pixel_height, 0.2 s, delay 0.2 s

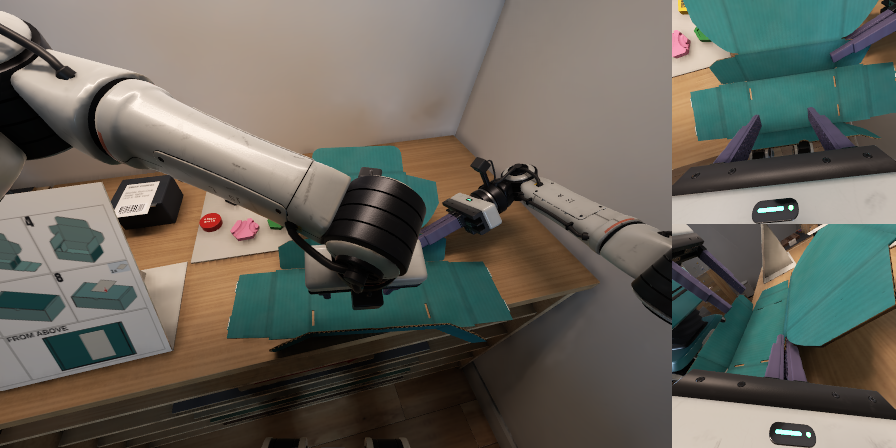R 164 456 338, -85 42 -32, -6 53 84, 3. L 34 391 202, 2 95 30, 100 -4 6, 87. Base. Head 0 49. Camera 494, 0 75 66, 100 0 0

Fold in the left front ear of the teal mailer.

R405237042538500503497 L297296112483503487460 B500500500
